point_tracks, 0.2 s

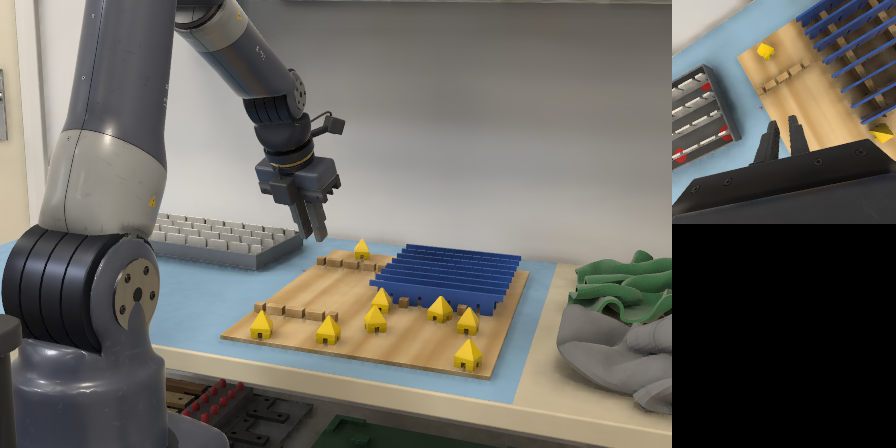R -34 10 1189, 21 80 56, 84 15 -53, 16. Base. Camera 1171, 2 -97 -23
0: (292.2, 161.3, 1.122)
1: (302.0, 227.7, 1.199)
2: (322.0, 231.4, 1.180)
base: (0.000, 0.000, 0.000)

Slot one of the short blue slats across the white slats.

0: (302.1, 162.2, 1.116)
1: (316.5, 230.0, 1.189)
2: (334.6, 234.4, 1.166)
